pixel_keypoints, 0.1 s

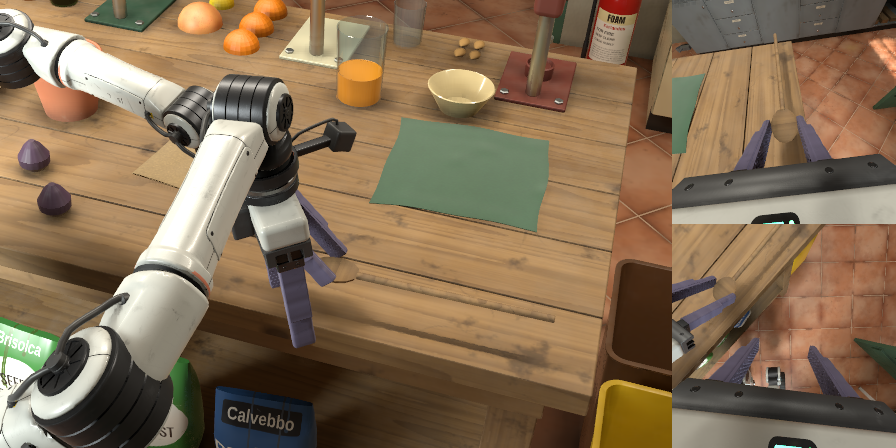R -50 89 1045, 11 76 65, 30 59 -75, 88. L -9 50 1246, 64 70 31, -28 59 -76, 46. Camera 886, 4 -78 -62

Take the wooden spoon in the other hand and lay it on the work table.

R447455538464528535481620536 L405442490461556496472518490
